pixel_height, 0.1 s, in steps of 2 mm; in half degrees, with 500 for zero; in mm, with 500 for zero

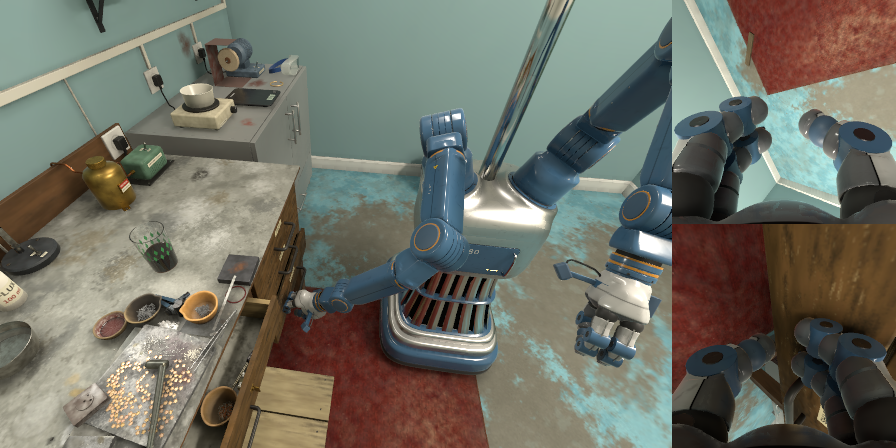R -126 877 530, -70 68 22, -65 -73 19, 13, tips 0 -19 116, 16 17 118, -15 17 117. L 411 472 228, -29 82 -49, 41 58 71, 22, tips 0 23 115, 15 -21 117, -15 -22 117. Camera 1342, 0 69 73, 100 -1 0

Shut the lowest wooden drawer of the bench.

R289307233500499500502t500500499i501504501m500499500 L591341435500500500501t500500500i500499501m500500500
